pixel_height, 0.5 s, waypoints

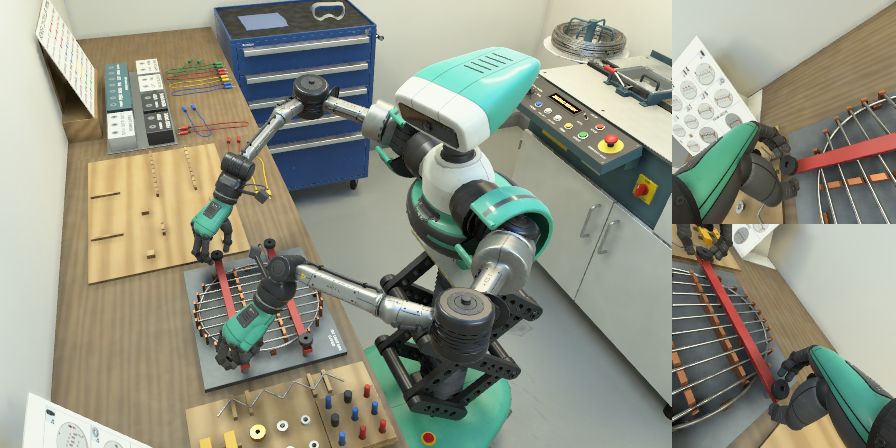R -278 902 1004, 0 100 0, -66 0 -75, 39, tips 15 19 125, 24 73 125, 6 74 126, -10 41 66, -22 39 59. L -173 900 701, 0 100 1, 82 0 57, 39, tips 15 -20 124, 24 -74 125, 6 -74 126, -10 -41 65, -22 -39 59. Base. Camera 965, 1 63 78, 100 -1 0

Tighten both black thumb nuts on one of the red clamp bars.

R215253063500396500494t500506499i500498500m500497499r500499500l500500499 L242354066500396500497t500496499i499501500m500503499r500501500l500500501 B500500500
